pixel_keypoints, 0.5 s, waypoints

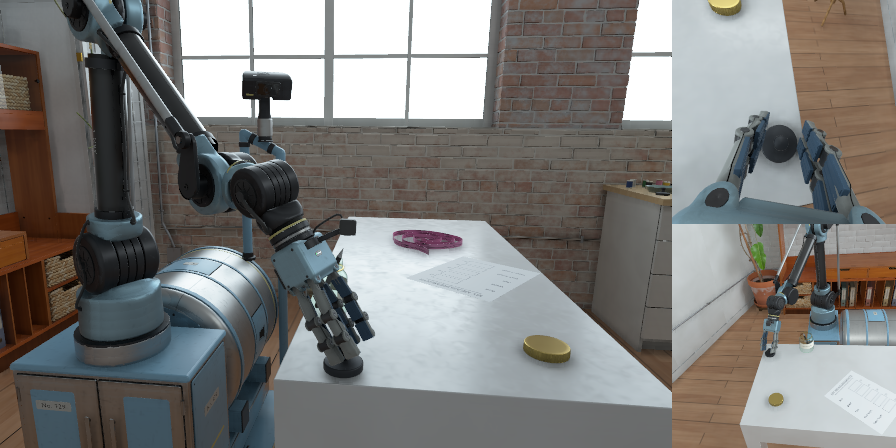R 17 167 655, 49 87 -5, -41 18 -89, 50. Camera 346, 1 -98 -20

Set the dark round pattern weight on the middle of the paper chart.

R471561500514664466508672535
